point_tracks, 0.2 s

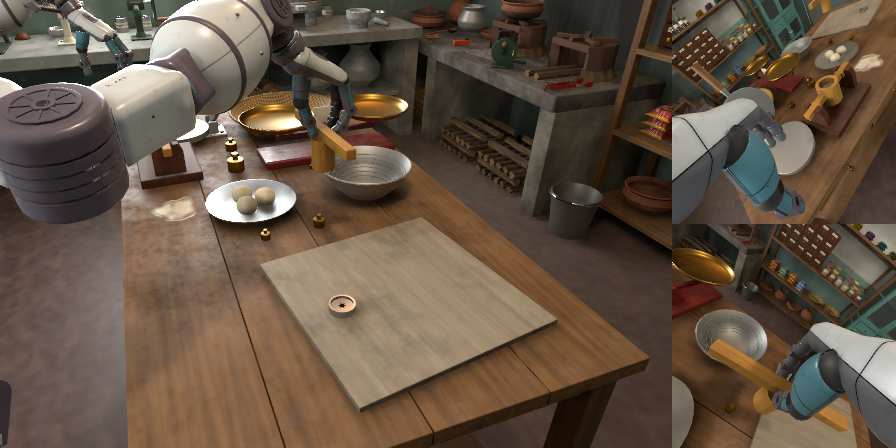R -28 -192 1020, 1 86 52, 90 -23 37, 17, tips 22 40 153, 30 77 154, 6 78 154. L -680 -453 1513, 0 86 52, -99 -5 9, 90, tips 21 -3 153, 30 -113 155, 6 -113 155. Base. Camera 1397, 0 -86 -52
0: (319.6, 65.0, 0.958)
1: (312.6, 127.9, 1.013)
2: (329.5, 124.8, 1.027)
3: (0.022, 0.040, 0.153)
4: (0.030, 0.077, 0.154)
5: (0.006, 0.078, 0.154)
10: (94.4, 26.3, 1.451)
11: (86.8, 68.8, 1.518)
12: (122.2, 69.7, 1.508)
13: (0.021, -0.003, 0.153)
14: (0.030, -0.113, 0.155)
15: (0.006, -0.113, 0.155)
base: (0.000, 0.000, 0.000)

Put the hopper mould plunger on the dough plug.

0: (299.2, 60.5, 0.984)
1: (296.4, 121.4, 1.042)
2: (306.5, 119.7, 1.050)
3: (0.024, 0.057, 0.147)
4: (0.029, 0.066, 0.151)
5: (0.006, 0.072, 0.152)
10: (94.4, 26.2, 1.450)
11: (86.7, 68.7, 1.518)
12: (122.3, 69.6, 1.507)
15: (0.006, -0.113, 0.154)
